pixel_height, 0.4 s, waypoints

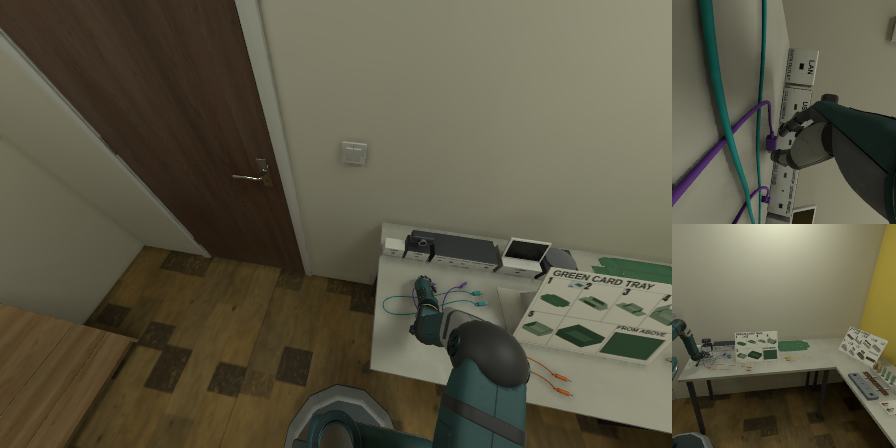R 367 851 322, 72 60 36, -34 -15 93, 7, tips 15 39 125, 21 81 125, 5 41 64. Base. Head 100 54. Camera 877, 0 81 59, 100 0 0

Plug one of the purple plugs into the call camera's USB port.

R431287016500500500501t500500500i500500500m500500500 B500500500
